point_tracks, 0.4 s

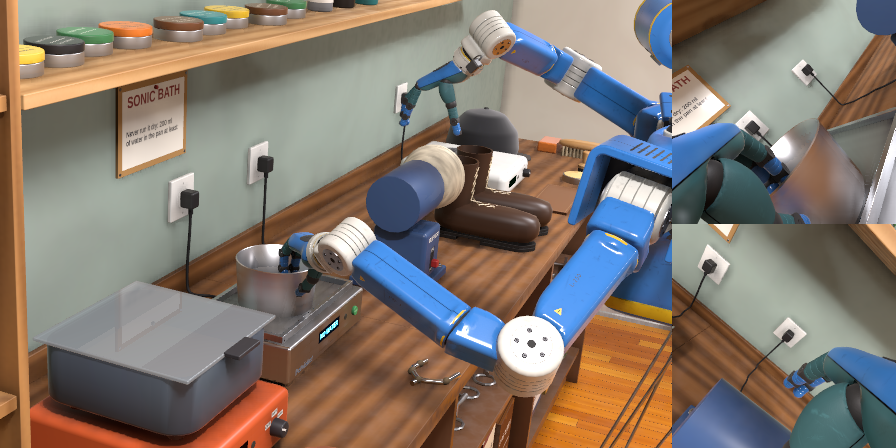R 192 -202 2084, -7 95 32, -87 -21 44, 96, tips 15 -12 123, 21 106 124, 4 106 125. L -70 101 1791, -29 72 63, 42 69 -59, 23, tips 15 -28 125, 21 -66 125, 4 -65 125. Camera 812, 7 -95 -32
0: (435.1, 65.1, 2.046)
1: (455.8, 128.6, 2.059)
2: (403.7, 119.1, 2.110)
3: (0.015, -0.012, 0.123)
4: (0.021, 0.106, 0.124)
5: (0.004, 0.106, 0.125)
10: (314.2, 232.0, 1.715)
11: (299.8, 289.8, 1.778)
12: (290.1, 272.0, 1.804)
13: (0.015, -0.028, 0.125)
14: (0.021, -0.066, 0.125)
15: (0.004, -0.065, 0.125)

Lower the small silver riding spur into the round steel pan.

0: (435.3, 65.1, 2.046)
1: (455.9, 128.6, 2.059)
2: (403.8, 119.0, 2.110)
10: (334.0, 198.4, 1.697)
11: (322.4, 261.6, 1.752)
12: (311.6, 246.0, 1.780)
15: (0.004, -0.066, 0.125)
